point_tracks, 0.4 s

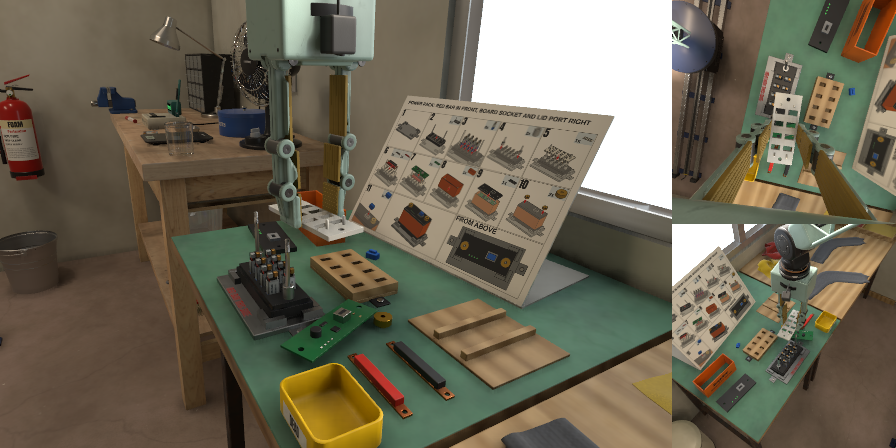R -29 -28 549, -1 94 34, 81 -19 56, 49. Camera 325, 2 -94 -34
0: (310.8, 99.8, 0.509)
1: (287.3, 204.8, 0.530)
2: (334.2, 195.8, 0.568)

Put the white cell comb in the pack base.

0: (268.6, 97.9, 0.550)
1: (249.7, 193.9, 0.577)
2: (292.2, 188.7, 0.605)
